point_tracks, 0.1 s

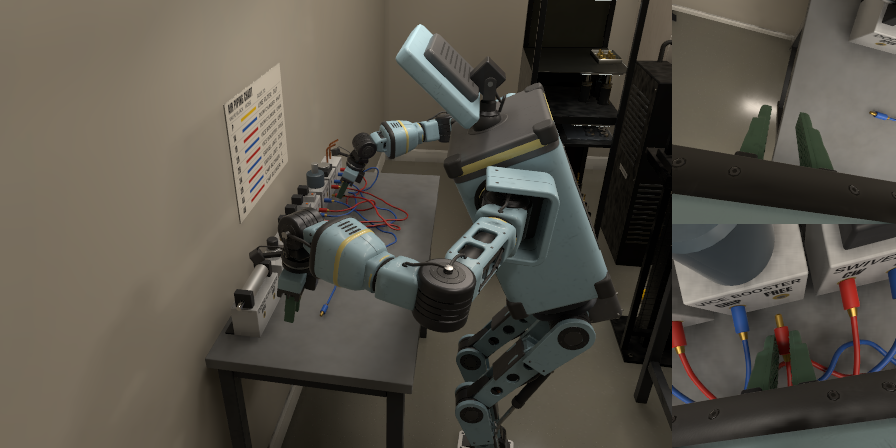R 17 -109 2000, -38 76 53, 22 -48 85, 13. L -94 186 1185, -13 85 51, 21 -47 85, 28. Base. Camera 916, -4 -88 -48
0: (353.0, 165.8, 1.936)
1: (338.7, 194.8, 1.985)
2: (340.6, 190.8, 2.014)
10: (296.4, 264.4, 1.124)
11: (294.2, 303.3, 1.205)
12: (287.8, 317.1, 1.164)
base: (0.000, 0.000, 0.000)

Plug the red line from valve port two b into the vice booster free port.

0: (352.6, 165.6, 1.938)
1: (338.7, 193.8, 1.992)
2: (339.9, 191.4, 2.009)
